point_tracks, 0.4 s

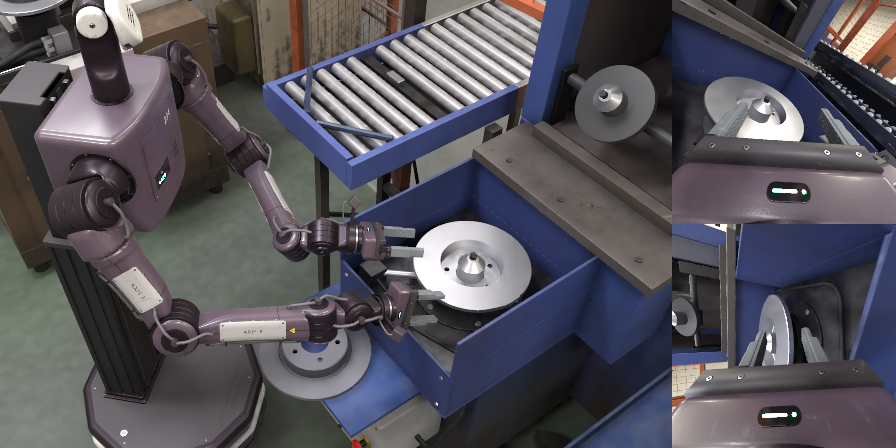R 217 183 1631, 88 2 48, -22 90 36, 50. L 176 42 1676, 99 6 10, 7 36 -93, 103. Camera 2149, 0 -69 -72
0: (387.6, 308.1, 1.574)
1: (437.9, 292.4, 1.619)
2: (429.3, 319.9, 1.644)
10: (360.2, 238.3, 1.664)
11: (417.4, 252.3, 1.619)
12: (408.3, 231.3, 1.733)

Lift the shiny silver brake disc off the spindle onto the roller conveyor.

0: (390.3, 307.4, 1.578)
1: (440.7, 293.1, 1.622)
2: (431.1, 320.0, 1.649)
10: (350.3, 254.7, 1.690)
11: (408.7, 265.7, 1.669)
12: (389.9, 249.4, 1.783)
